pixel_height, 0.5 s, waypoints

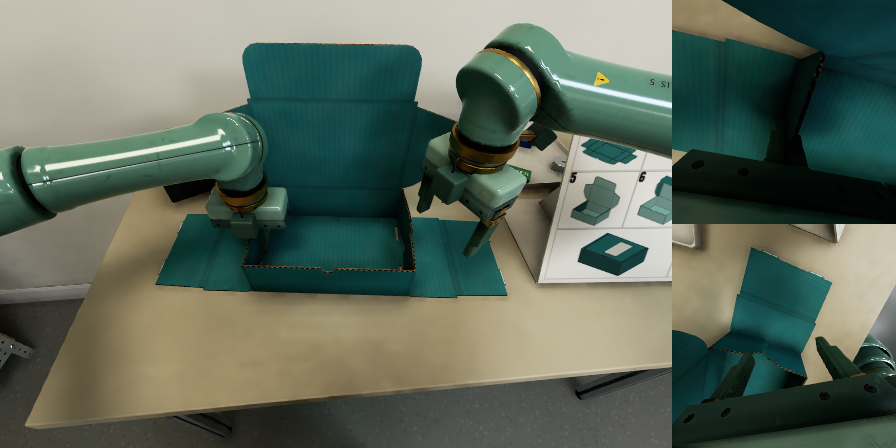R 161 345 288, 0 100 0, 52 0 -85, 85. L -131 440 320, 0 100 0, 100 0 -3, 3. Base. Head 0 50. Camera 455, 0 77 64, 100 0 0

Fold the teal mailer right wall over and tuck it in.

R463226101500460502500 L262249004501500500498 B500499500
